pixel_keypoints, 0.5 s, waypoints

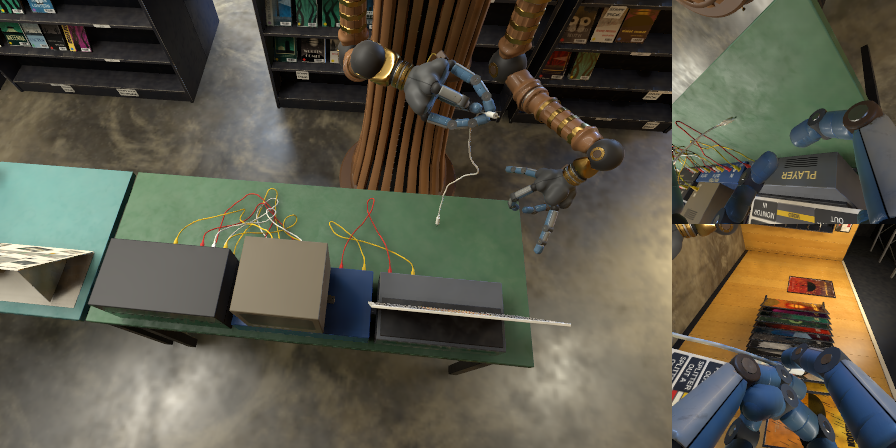R 317 -239 862, 87 47 -17, -29 20 -94, 0, tips 0 17 152, 10 0 178, 0 -25 111, -11 -1 179. L 565 -43 1247, -44 47 76, 89 16 42, 25, tips 0 22 162, 146 0 157, 0 -22 162, -145 0 158. Base. Camera 2061, -3 -41 -91

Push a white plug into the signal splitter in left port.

R558309534604348541605347542t500503497i485499490m500499502r515500491 L713447500684480498676476502t500500500i500500501m500500500r500500501
